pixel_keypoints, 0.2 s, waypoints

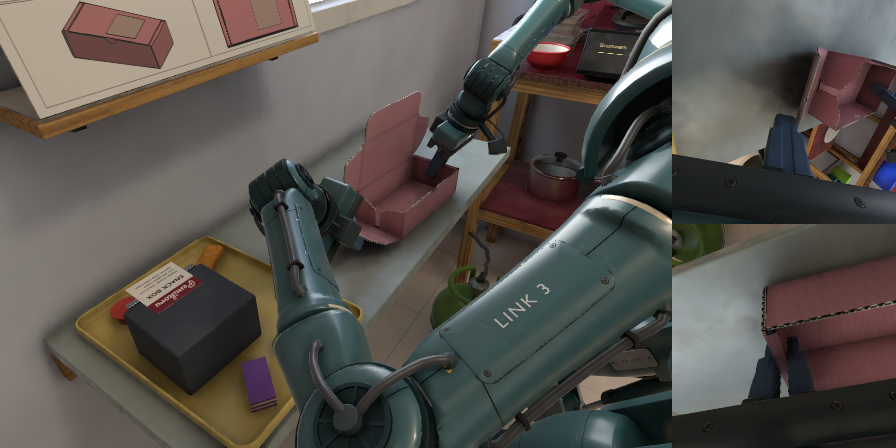R 198 -108 909, -28 64 72, -62 45 -64, 9. L 28 27 691, 43 30 85, 45 -89 9, 0. Base. Camera 475, -2 -82 -58

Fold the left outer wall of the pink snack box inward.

R624350501598417499593423504 L485471498524501499518518499 B500500500
